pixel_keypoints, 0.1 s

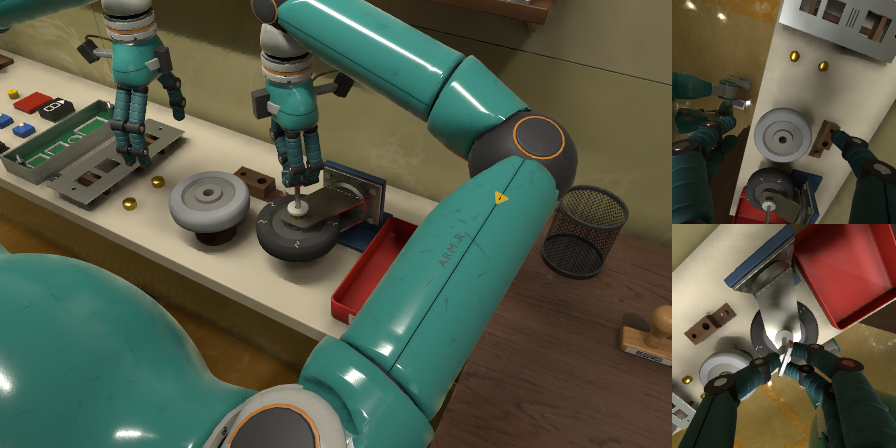R -57 -69 728, -1 72 69, 48 61 -63, 3, tips 0 -12 145, 12 13 146, -12 5 146. L -257 -132 778, -1 73 68, 26 -65 71, 104, tips 0 61 146, 12 -60 147, -12 -60 147. Base. Camera 624, 1 -73 -69

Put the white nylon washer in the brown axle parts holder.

R452282477453399478460410482t500510496i500491497m500494497 L303247501341334494303395508t500495500i500511500m500511500 B500500500
